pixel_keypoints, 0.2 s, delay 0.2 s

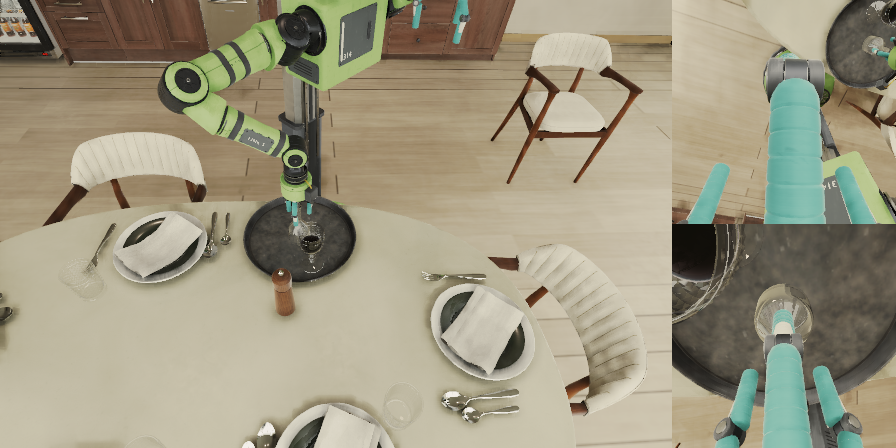R -111 -30 1101, -4 65 76, -92 28 -28, 56. L 228 -415 805, -4 65 76, -67 55 -50, 102. Camera 937, 4 -65 -76

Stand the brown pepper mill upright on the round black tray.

R457419432473462439444473436 L620127500
